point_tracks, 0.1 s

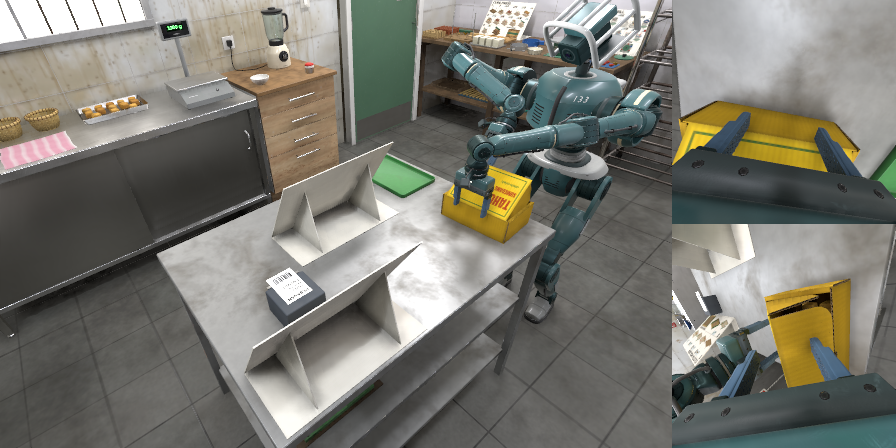R 498 -202 1284, -44 89 7, 58 22 78, 71. L 431 -54 1238, 7 80 60, -64 -43 64, 90. Base. Camera 1634, -6 -80 -60
0: (501.1, 129.6, 1.275)
1: (480.3, 157.6, 1.248)
2: (487.8, 166.9, 1.319)
10: (474.5, 173.6, 1.166)
11: (454.5, 199.5, 1.273)
12: (483.9, 213.2, 1.203)
base: (0.000, 0.000, 0.000)

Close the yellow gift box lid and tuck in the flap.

0: (500.1, 131.5, 1.276)
1: (479.2, 158.9, 1.247)
2: (486.6, 168.7, 1.318)
10: (474.4, 173.7, 1.167)
11: (454.5, 199.5, 1.274)
12: (483.8, 213.2, 1.204)
